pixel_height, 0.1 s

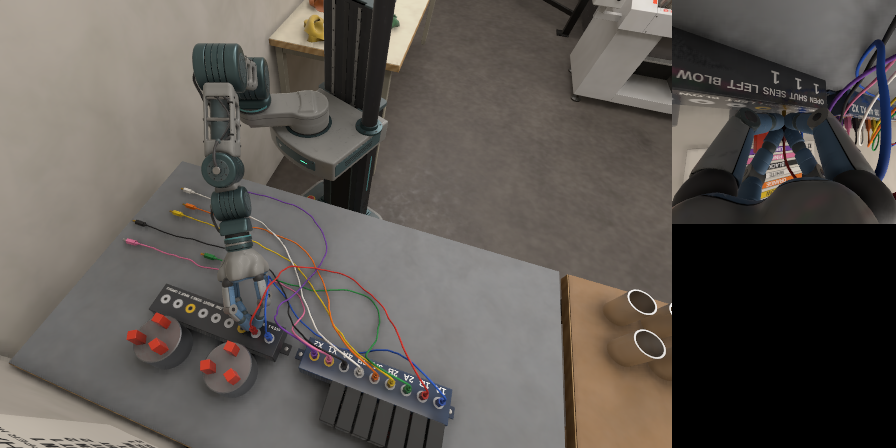R -172 726 231, 18 57 -80, 78 -58 -24, 7, tips 0 -12 157, 13 0 158, 0 14 158, -14 0 158. Base. Camera 806, 2 83 56, 100 -2 0

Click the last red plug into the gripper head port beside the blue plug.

R252319078500500500493t500500500i499500499m500465474r536500474 B500500500
